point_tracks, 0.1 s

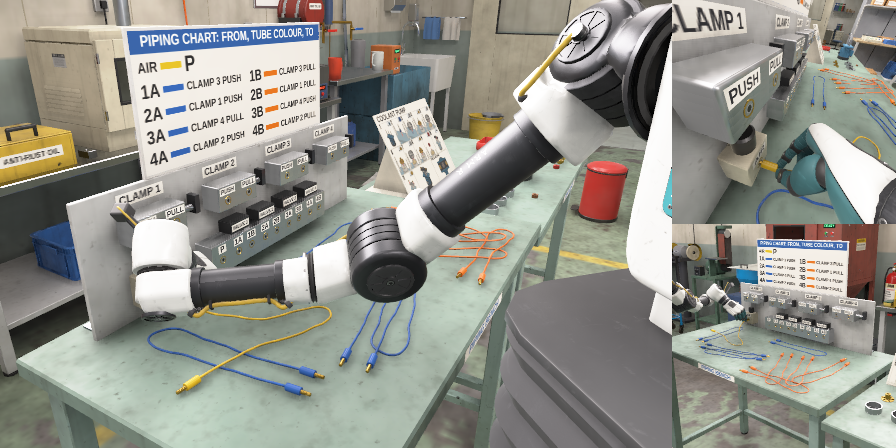R -280 128 912, -42 71 57, 52 -32 79, 0, tips 13 41 123, 16 55 125, 7 45 63, -10 43 56, -21 41 51. Base. Camera 528, 1 -92 -38
0: (194.1, 249.4, 0.844)
1: (171.4, 298.1, 0.904)
2: (180.1, 293.2, 0.920)
3: (0.013, 0.041, 0.123)
4: (0.016, 0.055, 0.125)
5: (0.007, 0.045, 0.063)
6: (-0.010, 0.043, 0.056)
7: (-0.021, 0.041, 0.051)
base: (0.000, 0.000, 0.000)

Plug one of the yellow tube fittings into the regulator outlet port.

0: (190.0, 247.2, 0.848)
1: (166.9, 295.5, 0.907)
2: (175.6, 290.6, 0.923)
3: (0.016, 0.045, 0.122)
4: (0.017, 0.050, 0.123)
5: (0.007, 0.045, 0.064)
6: (-0.010, 0.042, 0.057)
7: (-0.021, 0.041, 0.052)
